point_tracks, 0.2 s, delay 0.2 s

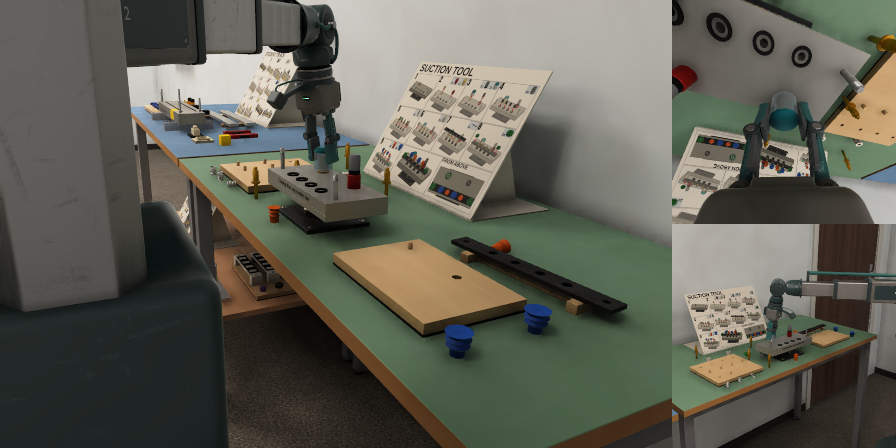R -25 -133 1036, 9 91 40, -72 -22 66, 34. Base. Camera 1109, 2 -95 -32
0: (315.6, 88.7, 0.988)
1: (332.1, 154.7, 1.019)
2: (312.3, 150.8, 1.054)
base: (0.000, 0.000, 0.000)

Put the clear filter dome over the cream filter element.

0: (316.1, 88.8, 0.988)
1: (334.8, 155.2, 1.015)
2: (310.7, 150.4, 1.057)
